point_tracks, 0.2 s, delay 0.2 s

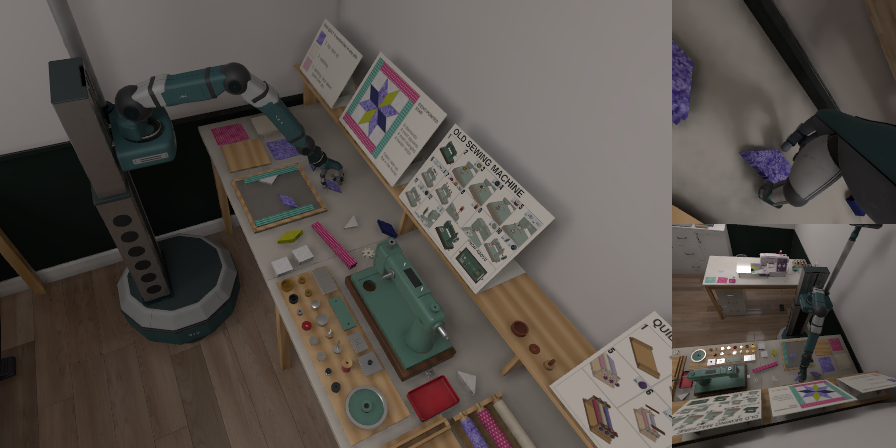R -14 -167 1782, 1 79 61, 92 -25 30, 35, tips 15 13 124, 15 81 125, 6 44 75. Base. Camera 1247, 7 -66 -75
0: (331.2, 157.1, 1.708)
1: (325.6, 184.1, 1.773)
2: (337.8, 181.3, 1.790)
3: (0.015, 0.013, 0.124)
4: (0.015, 0.081, 0.125)
5: (0.006, 0.044, 0.075)
base: (0.000, 0.000, 0.000)

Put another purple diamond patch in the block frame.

0: (330.9, 156.9, 1.710)
1: (326.5, 183.7, 1.777)
2: (336.3, 181.4, 1.790)
3: (0.015, 0.020, 0.124)
4: (0.015, 0.072, 0.125)
base: (0.000, 0.000, -0.001)
